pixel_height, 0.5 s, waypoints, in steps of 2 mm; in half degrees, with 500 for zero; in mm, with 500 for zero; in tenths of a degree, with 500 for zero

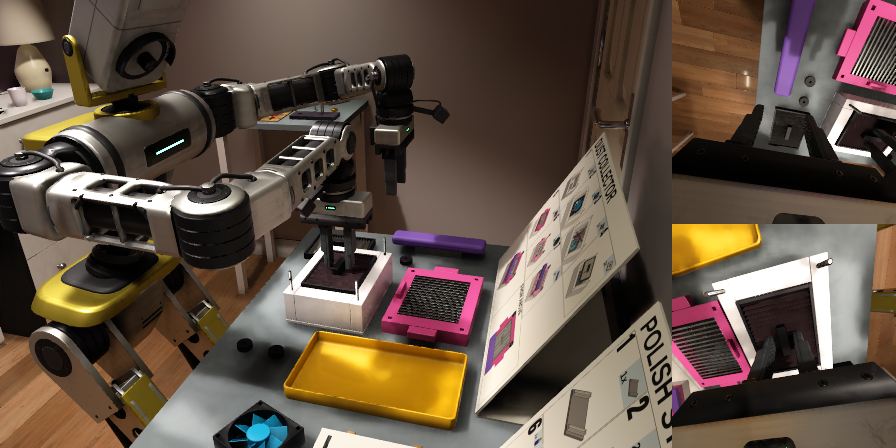R -20 467 851, 0 100 0, -94 0 35, 26. L 94 404 1034, 1 100 0, -35 0 -94, 55. Base. Camera 1351, -2 43 90, 100 6 0

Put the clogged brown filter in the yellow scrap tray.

R338262439500500500498 L395182474 B500500500
